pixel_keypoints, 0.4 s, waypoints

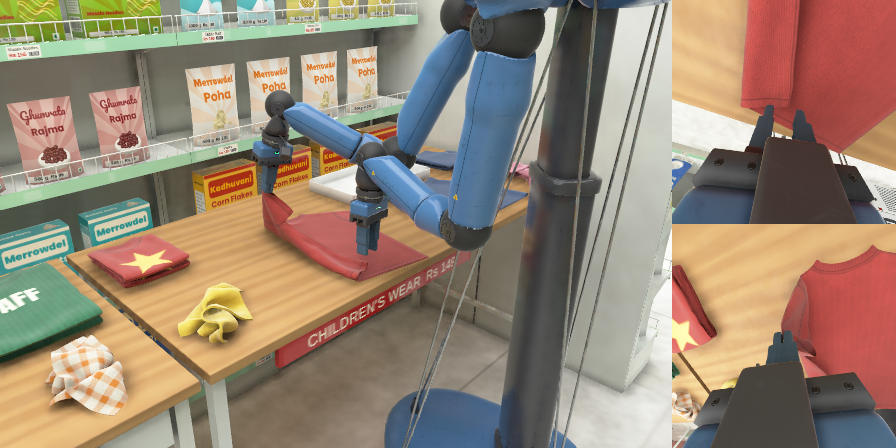R -183 -99 1482, -20 87 44, 82 -10 57, 2. L 77 57 1366, -3 94 34, 60 -25 76, 30. Base. Camera 1454, -1 -92 -40

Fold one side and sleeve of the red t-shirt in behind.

R437380500426444498435443501 L530467511531533506520540503 B500500500
